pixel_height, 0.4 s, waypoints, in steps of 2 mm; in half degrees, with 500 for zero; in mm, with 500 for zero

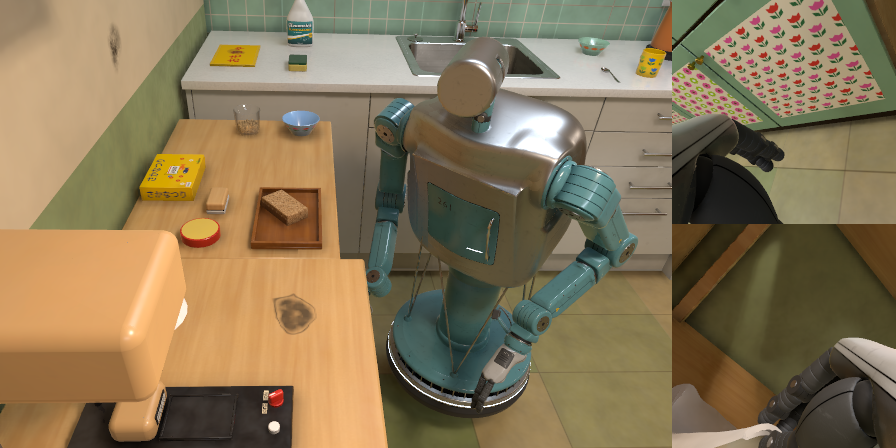R -39 1077 1092, -48 88 6, -87 -48 11, 3, tips 13 34 125, 25 51 126, 6 52 125. L 417 1071 813, 0 100 0, 68 0 73, 96, tips 15 12 123, 21 -106 124, 4 -106 125. Camera 1519, 2 58 82, 100 -3 0

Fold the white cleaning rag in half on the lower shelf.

R314284256500500501497t503516495i498492497m499494497 L487390224500500500500
